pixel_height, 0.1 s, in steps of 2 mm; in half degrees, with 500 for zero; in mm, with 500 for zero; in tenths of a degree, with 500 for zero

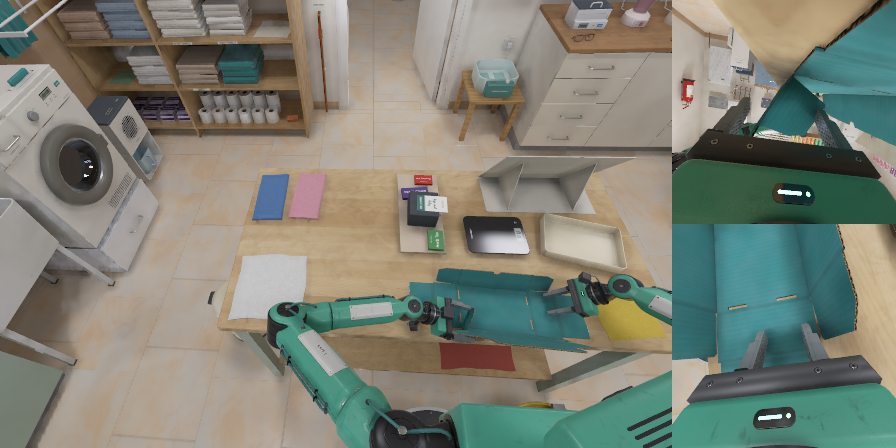R 657 1090 431, -64 76 9, 13 0 99, 50. L 362 1055 358, 93 36 -12, 13 0 99, 94. Base. Camera 1988, -4 81 58, 100 5 0

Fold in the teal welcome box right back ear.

R548304444500500499501 L467320465500500495497
